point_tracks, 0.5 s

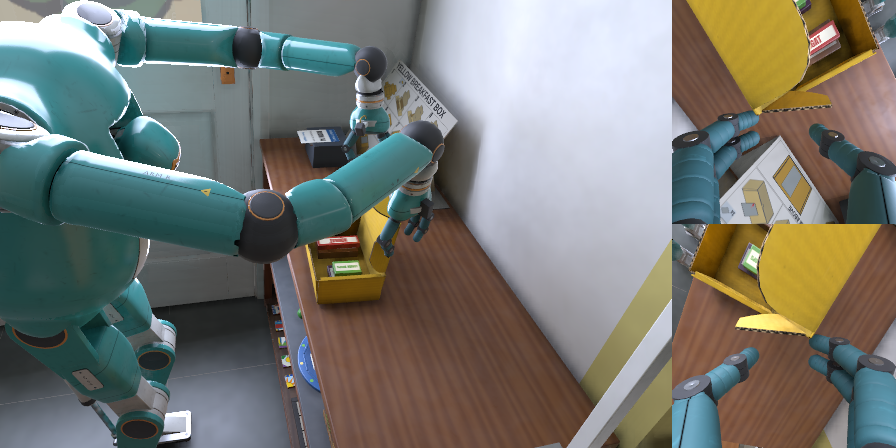R 125 32 949, -3 67 74, 73 -49 47, 50, tips 0 -34 146, 12 33 147, -12 33 147. L 78 -129 1153, 3 87 48, -92 -16 35, 50, tips 0 34 145, 12 -33 146, -12 -33 146. Base. Camera 1533, 8 -79 -61
0: (409.3, 195.0, 0.860)
1: (388.1, 249.3, 0.933)
2: (412.7, 230.7, 0.966)
3: (0.000, -0.034, 0.146)
4: (0.012, 0.033, 0.147)
5: (-0.012, 0.033, 0.147)
10: (368.7, 116.7, 1.095)
11: (354.4, 165.4, 1.165)
12: (383.0, 169.1, 1.141)
13: (0.000, 0.034, 0.145)
14: (0.012, -0.033, 0.146)
15: (-0.012, -0.033, 0.146)
base: (0.000, 0.000, 0.000)

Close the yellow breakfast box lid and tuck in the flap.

0: (393.4, 183.5, 0.888)
1: (379.8, 238.2, 0.961)
2: (398.8, 215.9, 0.997)
4: (0.012, 0.032, 0.147)
10: (367.3, 125.9, 1.061)
11: (356.9, 175.0, 1.137)
12: (383.8, 180.0, 1.100)
14: (0.012, -0.033, 0.147)
15: (-0.012, -0.032, 0.146)
